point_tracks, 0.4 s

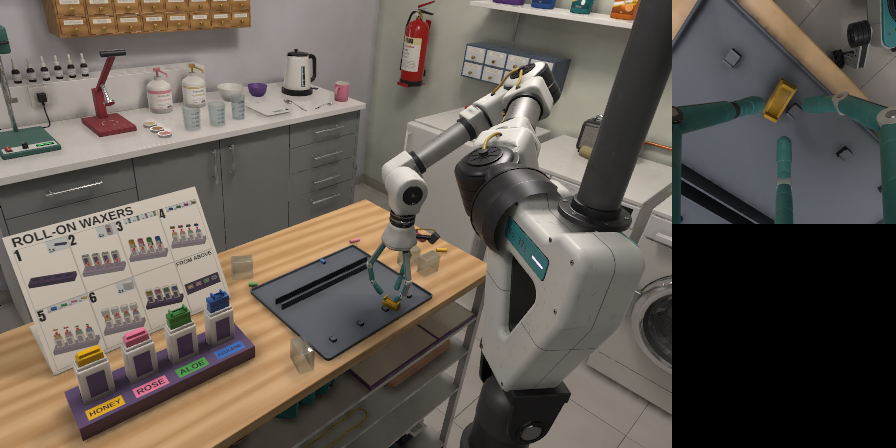R 141 172 1242, -6 87 50, -59 37 -72, 40, tips 0 -27 199, 22 13 199, -23 13 199. Base. Camera 811, 6 -87 -49
0: (396.4, 251.0, 1.183)
1: (396.4, 285.1, 1.264)
2: (384.5, 296.1, 1.221)
3: (0.000, -0.027, 0.199)
4: (0.022, 0.013, 0.199)
5: (-0.023, 0.013, 0.199)
base: (0.000, 0.000, 0.000)

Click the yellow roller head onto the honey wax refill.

0: (394.8, 253.4, 1.189)
1: (395.3, 287.2, 1.270)
2: (382.8, 298.5, 1.226)
4: (0.024, 0.014, 0.199)
5: (-0.024, 0.014, 0.199)
